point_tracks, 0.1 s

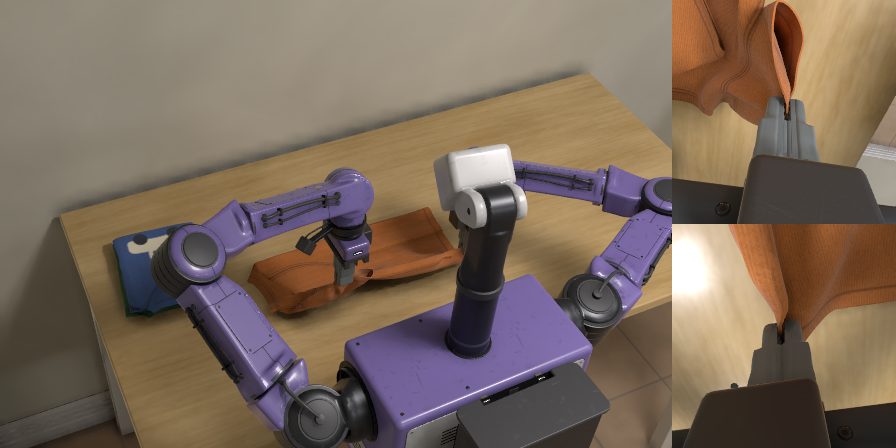R 267 45 1941, -2 71 70, -43 -64 63, 3. L 14 96 1760, -3 71 70, 44 64 -63, 3. Base. Camera 1466, 3 -71 -70
0: (473.8, 202.3, 1.857)
1: (469.3, 248.9, 1.934)
2: (463.4, 241.4, 1.949)
10: (344.9, 228.9, 1.676)
11: (345.3, 279.3, 1.753)
12: (339.9, 271.0, 1.767)
base: (0.000, 0.000, 0.000)

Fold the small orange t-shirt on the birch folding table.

0: (473.0, 198.6, 1.856)
1: (468.1, 244.9, 1.934)
2: (462.9, 238.4, 1.947)
10: (341.6, 219.1, 1.678)
11: (341.8, 269.4, 1.755)
12: (336.9, 261.9, 1.768)
